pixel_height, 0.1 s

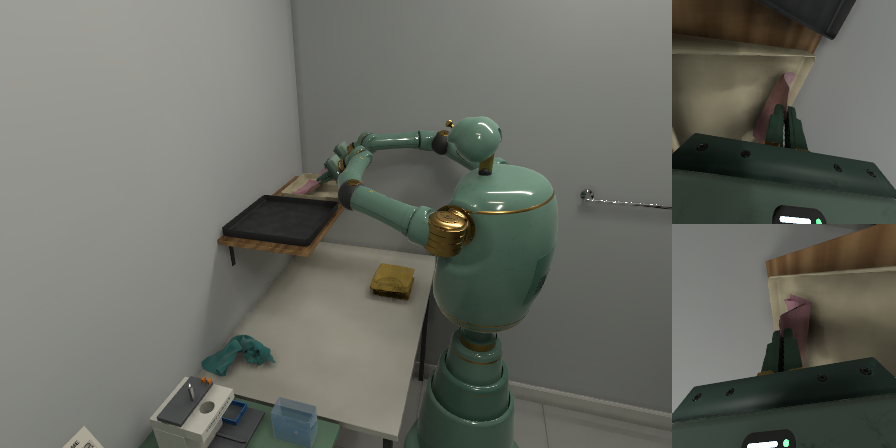R -49 544 1685, -79 55 26, 56 83 -4, 3. L -78 557 1566, -74 53 42, -56 -82 5, 4. Base. Camera 1010, -1 43 90, 100 3 0

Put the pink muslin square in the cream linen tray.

R329168458497502496501 L322181447497502496501 B500500500
